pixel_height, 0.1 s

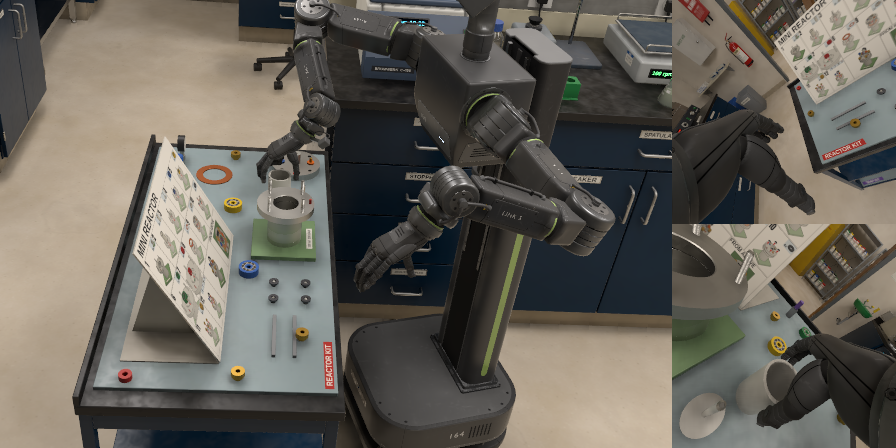R -53 1055 1695, 0 100 0, -97 0 -22, 69, tips 13 -2 105, 20 80 105, 5 80 105, -8 34 56, -18 33 50. L 161 879 1107, 0 100 0, 96 0 29, 81, tips 13 10 103, 18 -89 104, 3 -90 105, -11 -90 102, -24 -88 86. Base. Camera 1146, 5 57 82, 100 -8 0

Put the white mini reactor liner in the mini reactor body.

R279176091500500500491t500505500i500493500m500495500l500500500 L384275267
